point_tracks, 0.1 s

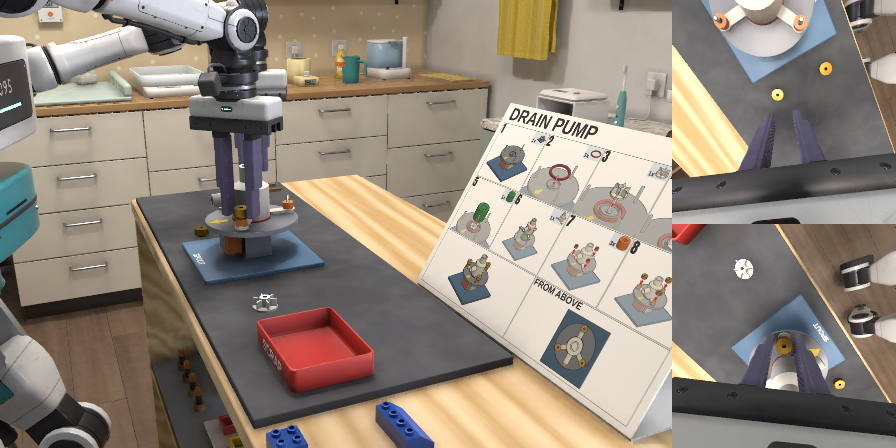R -143 -24 1018, 1 95 32, -92 -12 36, 31. L -150 -109 1230, 1 95 32, -100 2 -4, 28. Camera 416, 0 -95 -32
0: (235.5, 127.5, 0.980)
1: (254.8, 208.7, 1.009)
2: (225.0, 205.0, 1.027)
10: (249.2, 96.4, 1.192)
11: (239.2, 163.2, 1.230)
12: (265.8, 162.7, 1.231)

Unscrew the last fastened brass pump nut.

0: (235.6, 127.4, 0.980)
1: (245.8, 207.4, 1.014)
2: (234.0, 206.0, 1.022)
10: (249.2, 96.3, 1.192)
11: (239.2, 163.1, 1.229)
12: (265.8, 162.7, 1.231)
